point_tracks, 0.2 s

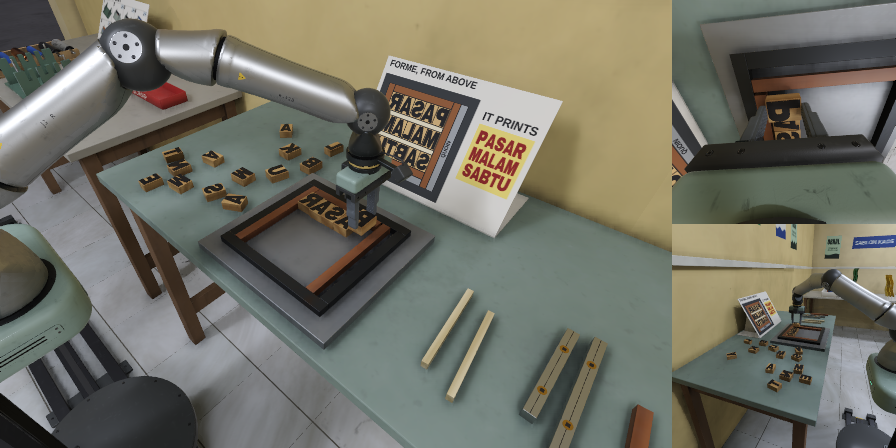R 54 -18 794, 1 75 66, -67 49 -56, 49. Base. Camera 587, -1 -75 -66
0: (363.6, 164.1, 0.715)
1: (371.8, 206.2, 0.813)
2: (350.6, 222.4, 0.775)
base: (0.000, 0.000, 0.000)

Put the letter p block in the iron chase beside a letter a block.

0: (362.9, 168.8, 0.722)
1: (369.5, 211.3, 0.817)
2: (351.8, 224.9, 0.785)
